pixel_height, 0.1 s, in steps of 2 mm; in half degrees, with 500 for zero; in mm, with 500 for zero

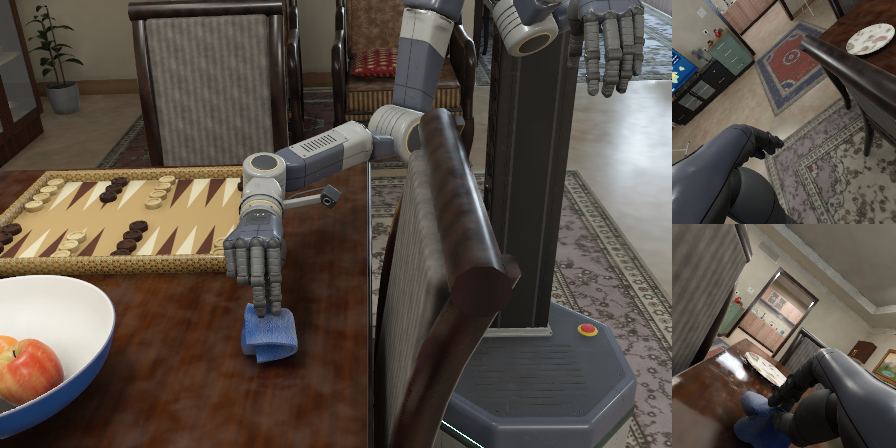R -112 506 733, 1 75 -66, 1 -66 -75, 1, tips 12 36 124, 24 50 126, 5 54 126, -10 43 56, -22 42 51. L 318 260 886, 0 100 0, 4 0 100, 96, tips 15 12 123, 21 -106 124, 4 -106 125, -13 -107 122, -28 -104 102. Camera 1316, -2 47 88, 100 5 0

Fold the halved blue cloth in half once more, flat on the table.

R269307398500500500499t505524491i496488495m500488494r500500500l500500500 L585072528500500500500
